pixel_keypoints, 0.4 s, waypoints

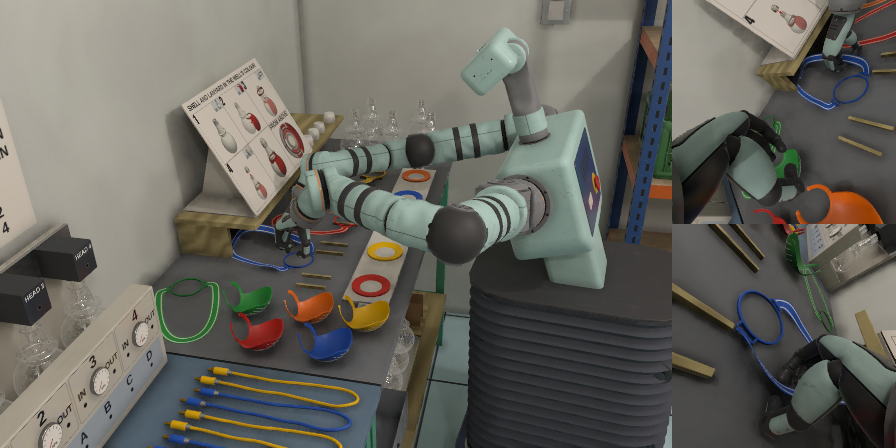R -111 52 1622, -9 82 56, -65 38 -66, 11, tips 13 15 90, 17 41 91, 5 37 63. L -87 65 1336, 4 88 46, 81 24 -53, 9, tips 14 -24 91, 15 -55 92, 5 -37 63. Base. Camera 1596, -5 -88 -47

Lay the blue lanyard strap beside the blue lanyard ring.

R456470501457528498452533503t504532486i506477478m500500497 L452467500463550499450542501t500500500i500500500m500500500 B500500500
